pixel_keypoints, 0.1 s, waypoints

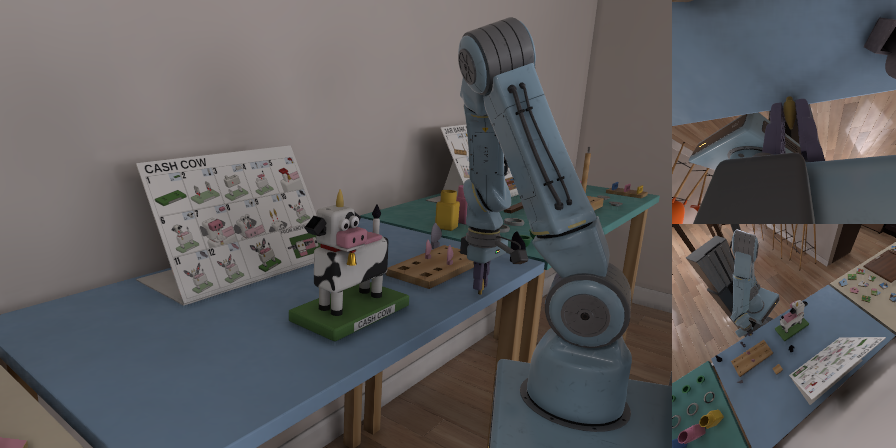R 301 124 1187, -2 96 27, 67 -19 72, 12. Base. Camera 461, 2 -96 -27

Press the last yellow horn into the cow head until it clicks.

R650442478642529482648526477 B500500500
